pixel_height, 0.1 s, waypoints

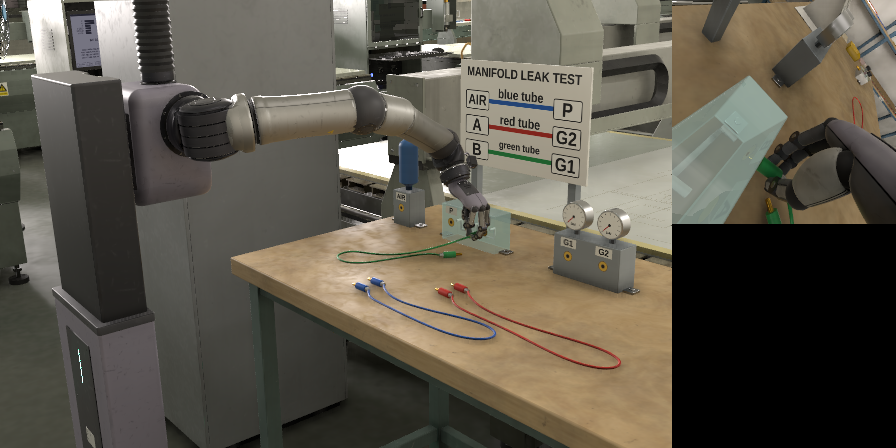R 274 520 1640, -2 100 8, 54 8 -84, 7, tips 8 29 104, 20 48 105, 4 49 105, -8 36 47. Base. Camera 569, -1 29 96, 100 4 0

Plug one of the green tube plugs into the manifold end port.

R474231050501500499493t505517494i499491497m500491496r500500500 B500500500
